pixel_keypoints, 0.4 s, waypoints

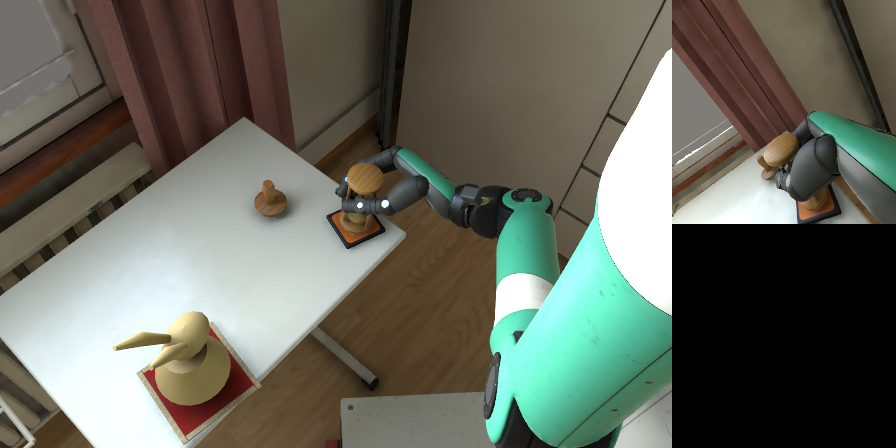R 22 -41 969, -90 34 27, -17 -85 49, 2, tips 22 45 152, 30 68 153, 6 66 153. Camera 1525, 0 -56 -83

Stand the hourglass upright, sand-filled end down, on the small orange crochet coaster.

R584420502514468504512455501t500508498i499495499m500498499
